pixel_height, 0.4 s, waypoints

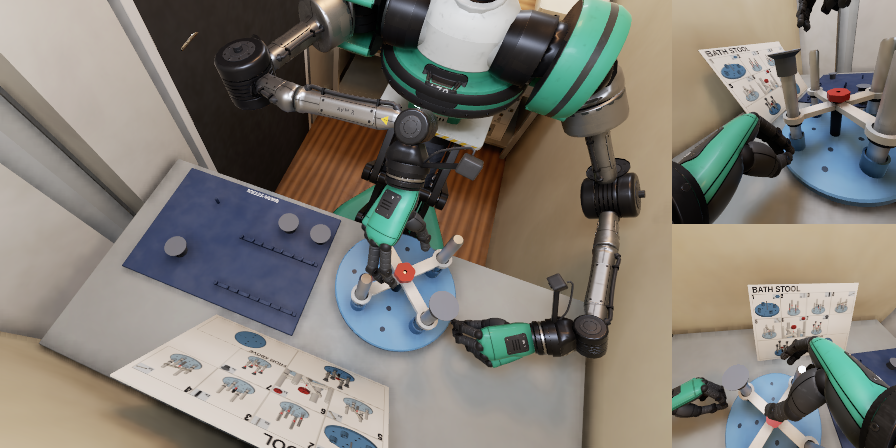R 132 533 199, 40 86 -32, -74 10 -66, 72, tips 15 3 124, 24 90 125, 7 89 125, -10 41 64, -22 40 58. L 276 723 128, -43 83 35, 87 28 41, 0, tips 16 -45 123, 23 -51 125, 6 -48 124, -10 -43 56, -22 -42 51. Base. Camera 804, 2 89 45, 100 -2 0

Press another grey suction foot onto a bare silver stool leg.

R331228209504494496498t500502500i500500500m500500500r500499502l500500501 L458325081t502485493i498509496m499506497r500500500l500500500 B500500500
